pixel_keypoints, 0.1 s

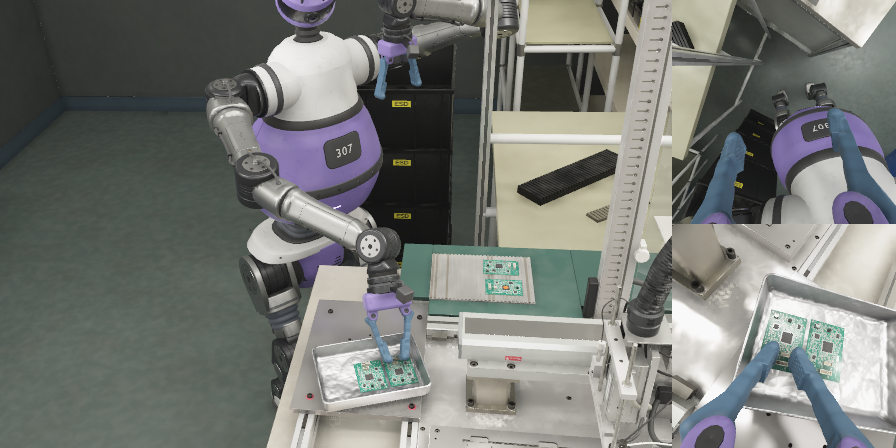R 113 247 1374, 15 99 -5, -98 14 -11, 14. L 151 -332 1757, 6 84 54, -81 36 -47, 100. Camera 967, -6 -84 -54

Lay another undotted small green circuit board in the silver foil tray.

R548599500570689500545696499
